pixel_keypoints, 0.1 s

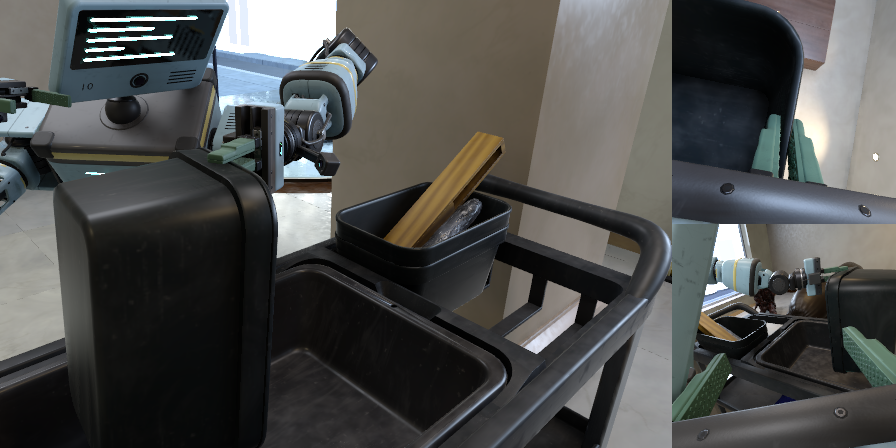R -493 -200 882, 96 19 -21, -26 28 -92, 110. L -131 -66 608, -34 33 -88, 4 -93 -36, 9. Camera 1372, 3 -92 -40

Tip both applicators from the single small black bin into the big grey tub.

R146303500 L430407515391412511389437502
